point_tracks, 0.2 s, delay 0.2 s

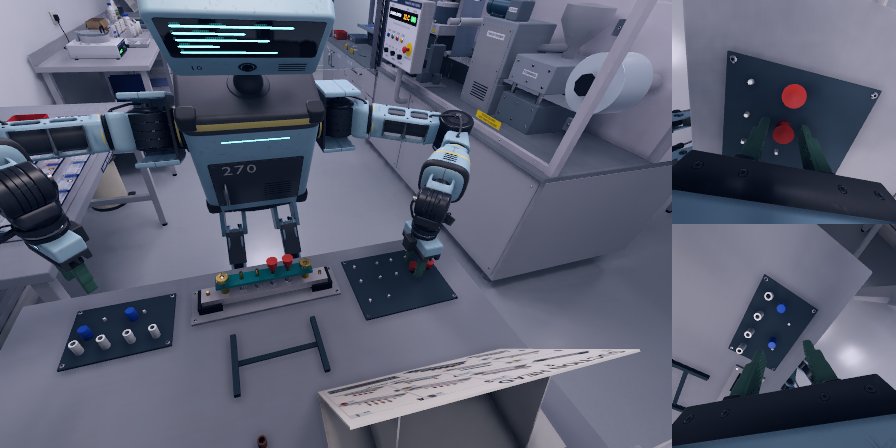R -500 108 623, -5 77 63, -88 -33 33, 52. L 212 115 873, -6 77 63, 30 62 -73, 40. Base. Camera 657, 6 -77 -63
0: (46.7, 232.0, 0.547)
1: (90.1, 285.9, 0.611)
2: (67.4, 271.4, 0.635)
10: (422.8, 232.0, 0.797)
11: (418.1, 273.2, 0.851)
12: (407.5, 257.5, 0.895)
base: (0.000, 0.000, 0.000)

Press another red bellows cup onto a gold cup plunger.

0: (46.7, 232.0, 0.547)
1: (90.1, 285.9, 0.611)
2: (67.3, 271.4, 0.635)
10: (423.0, 232.2, 0.796)
11: (416.1, 270.3, 0.859)
12: (409.3, 260.2, 0.887)
